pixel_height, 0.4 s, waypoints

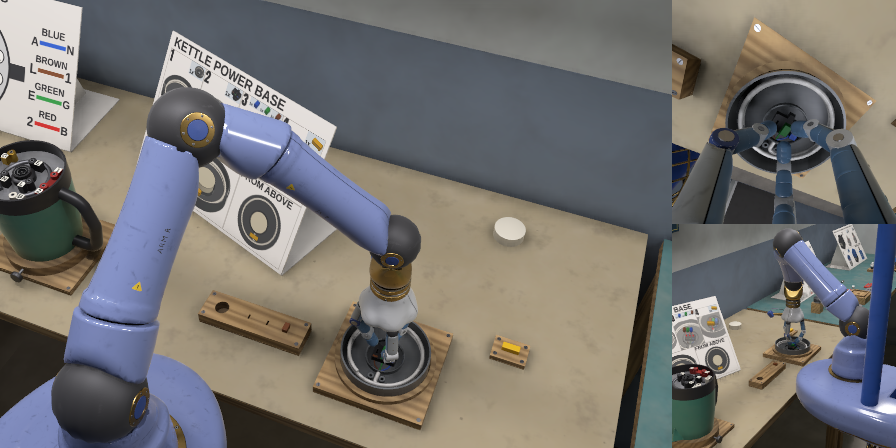R 89 1054 692, 0 100 0, 93 0 -37, 20, tips 0 -18 147, 15 9 147, -16 9 147. Base. Camera 1117, 1 74 67, 100 -1 0

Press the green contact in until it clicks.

R383342063500500500483t500508500i492495500m509495500
